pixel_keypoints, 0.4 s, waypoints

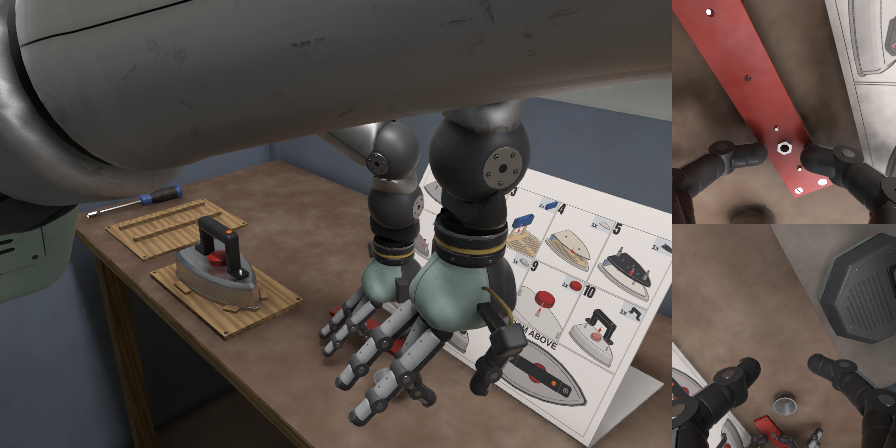R 113 155 541, 1 90 43, -97 12 -23, 36, tips 0 -28 145, 23 102 130, 0 26 146, -23 102 129. L 85 179 877, 1 90 43, 98 -9 17, 22, tips 0 21 129, 23 -101 131, 0 -19 130, -23 -102 129. Base. Camera 550, -1 -90 -43

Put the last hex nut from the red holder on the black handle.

R627579500644731501587748499t500499500i500501500m500500500r500501499 L555573501564670501542674502t500495500i500498498m500505500 B500500500
